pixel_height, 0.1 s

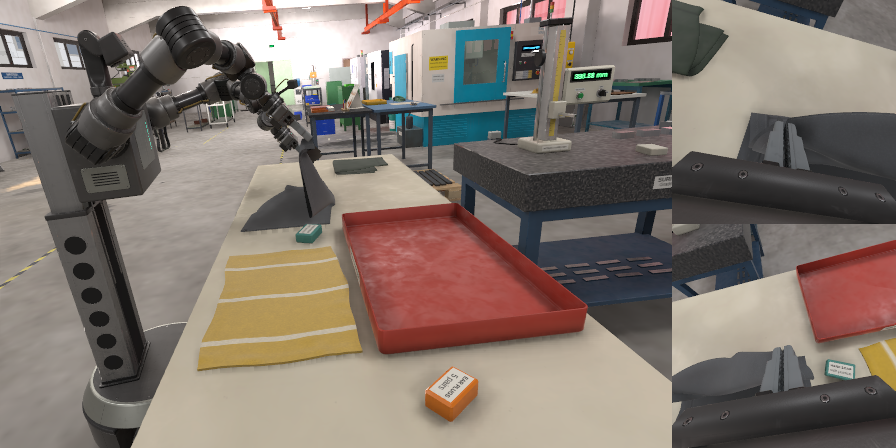R -98 169 1224, 67 74 7, 10 0 -100, 3. L -133 299 1584, 67 74 6, 10 0 -100, 5. Base. Camera 444, -2 35 94, 100 7 0

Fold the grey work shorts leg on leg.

R307136273500500500499 L308156143500500500495 B472500500
